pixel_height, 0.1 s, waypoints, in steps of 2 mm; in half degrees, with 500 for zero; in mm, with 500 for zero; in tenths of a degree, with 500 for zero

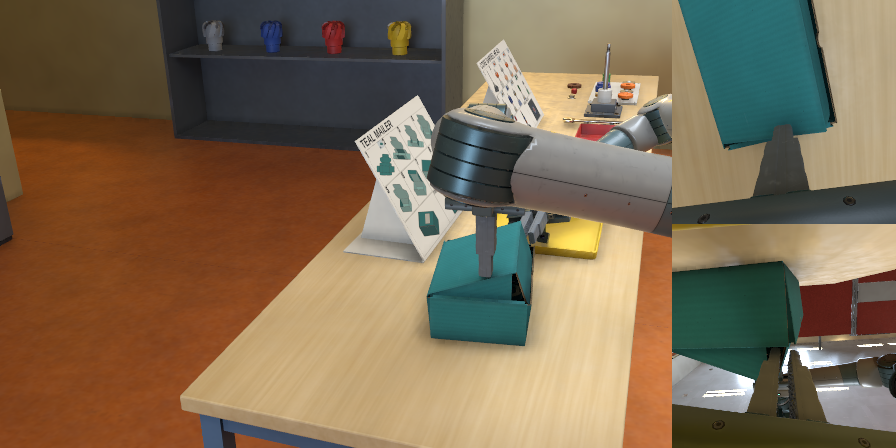R 344 624 1404, -39 0 -92, 90 -21 -38, 11. L 228 591 1206, 3 99 10, 94 0 -34, 0. Base. Camera 1511, -2 38 92, 100 5 0

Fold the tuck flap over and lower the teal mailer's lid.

R526235444499500499499 L484266460500500500501 B500500500
